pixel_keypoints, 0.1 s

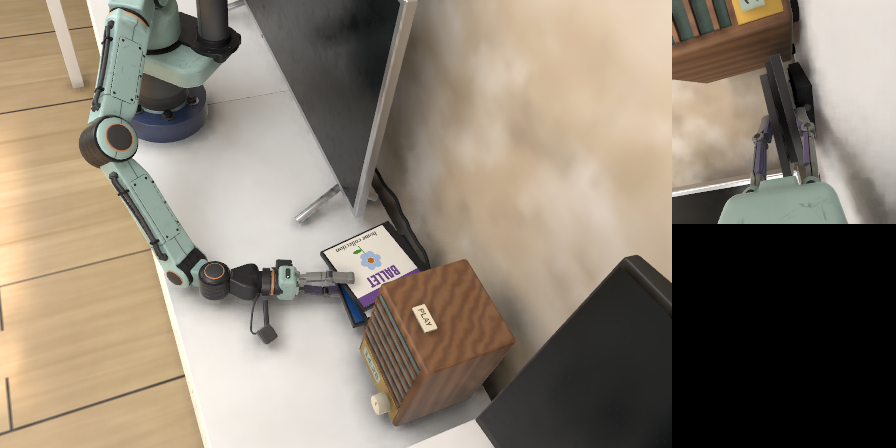R 10 97 944, 99 4 14, -14 61 78, 28. Camera 850, 12 -59 -80

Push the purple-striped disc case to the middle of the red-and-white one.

R433585501508578502505599499
